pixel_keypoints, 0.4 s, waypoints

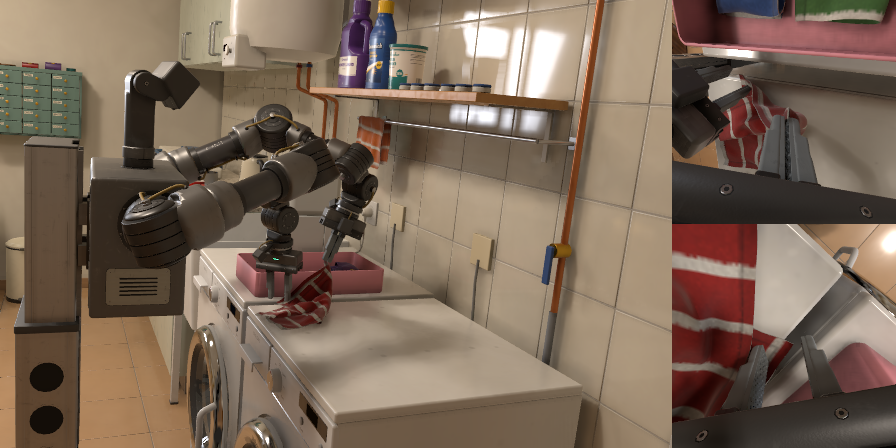R -147 183 1701, -3 96 29, -95 -12 29, 34. L -21 87 1726, -40 92 5, 89 37 26, 2. Base. Camera 1375, 8 -98 -18

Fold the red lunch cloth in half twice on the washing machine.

R443545501452612501433608501 L509485500494549499488546501 B500500500
